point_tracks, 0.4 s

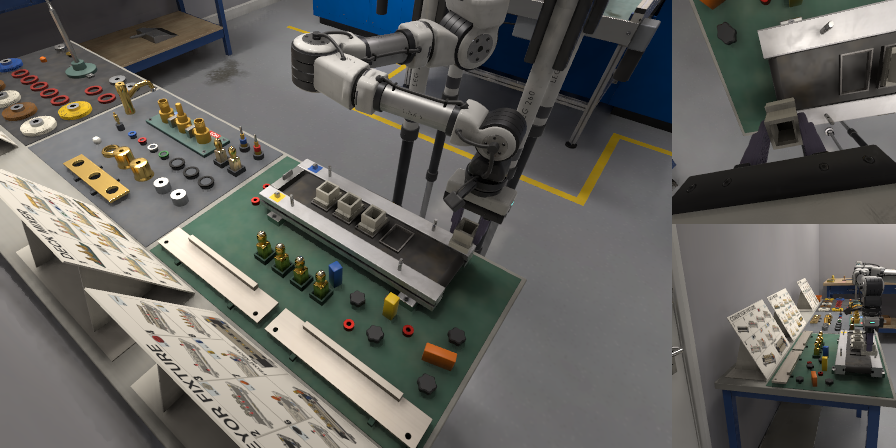R 256 15 775, 0 69 72, -81 -43 41, 37. Base. Camera 715, 0 -69 -73
0: (481.6, 184.3, 0.688)
1: (479.3, 237.1, 0.764)
2: (451.9, 224.5, 0.787)
base: (0.000, 0.000, 0.000)

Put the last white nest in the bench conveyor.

0: (435.3, 174.5, 0.709)
1: (428.8, 222.9, 0.792)
2: (420.0, 218.5, 0.800)
